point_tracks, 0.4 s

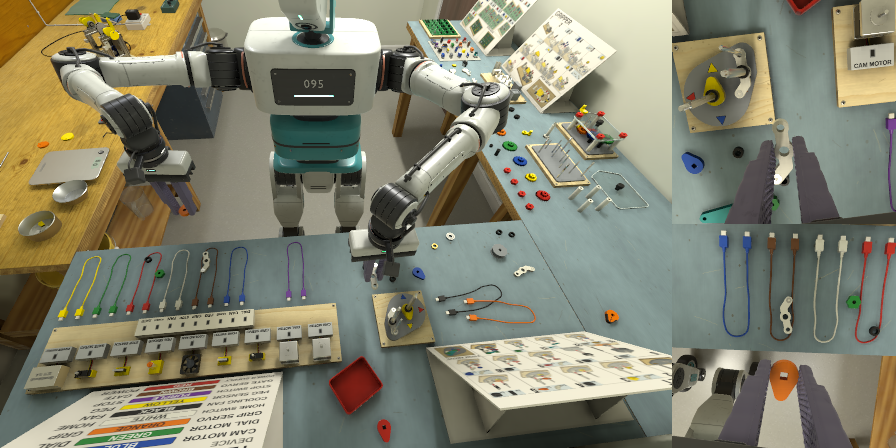R -372 -37 740, -2 59 81, -100 -2 -1, 28. L 88 119 710, -3 58 82, -99 9 -10, 18. Base. Camera 782, 2 -59 -81
0: (161.2, 172.3, 0.643)
1: (192.7, 208.0, 0.740)
2: (173.2, 207.6, 0.739)
10: (380.0, 247.7, 0.612)
11: (364.3, 274.6, 0.708)
12: (380.3, 272.8, 0.712)
base: (0.000, 0.000, 0.000)

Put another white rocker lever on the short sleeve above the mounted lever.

0: (161.3, 172.5, 0.643)
1: (187.3, 207.9, 0.740)
2: (178.8, 207.8, 0.740)
10: (410.9, 271.2, 0.551)
11: (393.7, 297.1, 0.648)
12: (402.9, 296.1, 0.649)
